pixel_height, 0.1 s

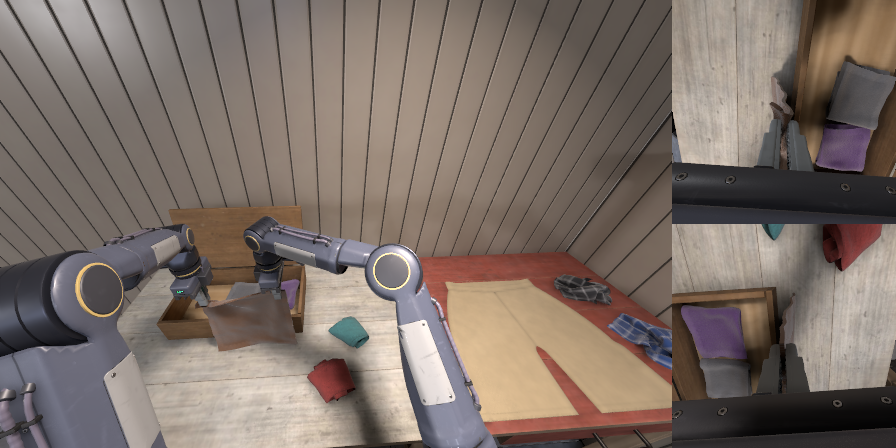R -170 542 432, 0 100 3, 8 3 -100, 4. L -382 548 416, -1 100 2, -7 -2 100, 6. Base. Camera 795, 0 56 83, 100 0 0

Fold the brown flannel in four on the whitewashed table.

R277300236505500501501 L203307230503500500501 B500500500
